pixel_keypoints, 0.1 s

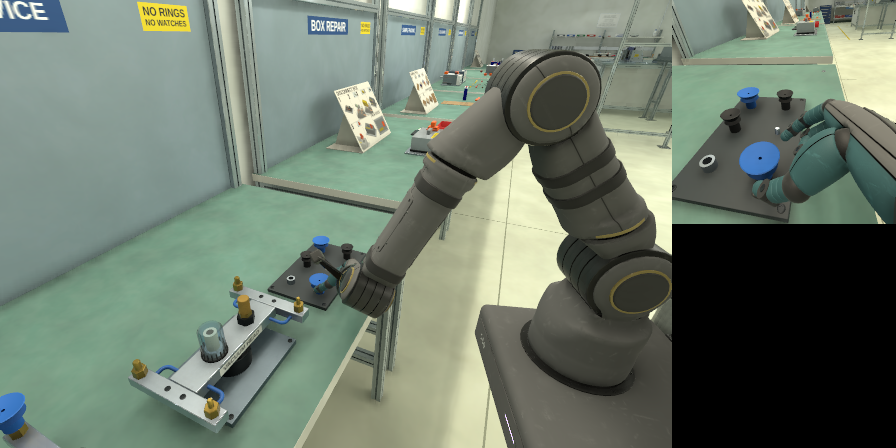R -16 114 704, -62 38 69, 57 -39 72, 35, tips 12 7 104, 13 72 105, 6 37 62. Base. Camera 1301, 0 -88 -48

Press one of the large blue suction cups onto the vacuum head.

R524558519477594517493575516t500500500i500500500m500500500 B500500500
